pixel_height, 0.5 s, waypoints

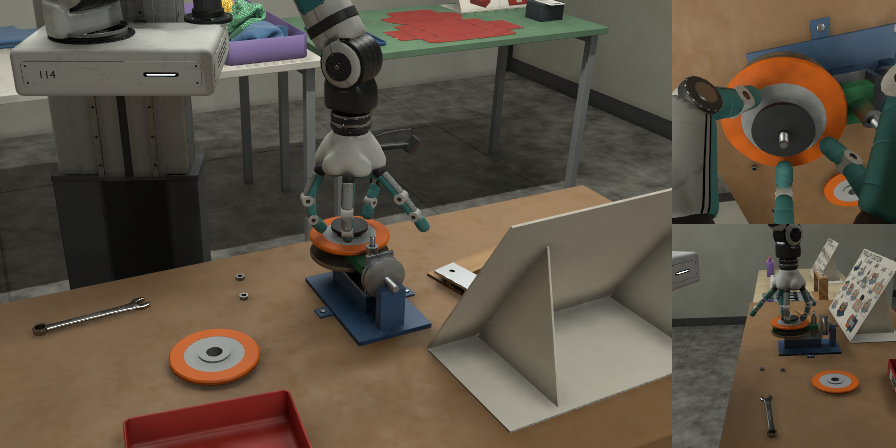R 24 547 1107, 0 100 0, -65 0 -76, 72, tips 0 -44 147, 112 -37 129, 26 35 147, -26 36 147, -113 -36 129. Camera 664, 0 45 89, 100 -1 0

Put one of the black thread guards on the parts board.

R348222113500500500492t500505500i500500500m497497500r503496500l500500501
